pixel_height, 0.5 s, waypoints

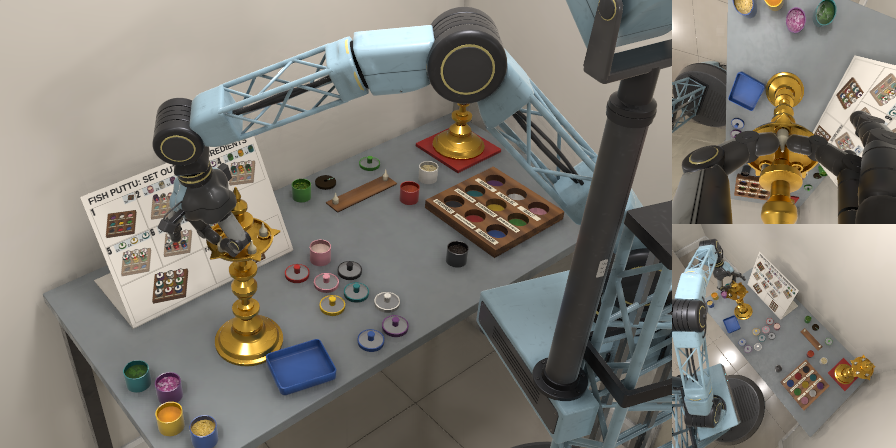R -208 987 1164, 14 98 15, -77 1 63, 8, tips 0 -18 158, 30 95 176, 0 13 160, -30 96 176. Base. Camera 1284, 0 63 78, 100 0 0

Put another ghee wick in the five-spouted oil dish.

R220246290500500500503t500499500i500500500m500502500r500500500
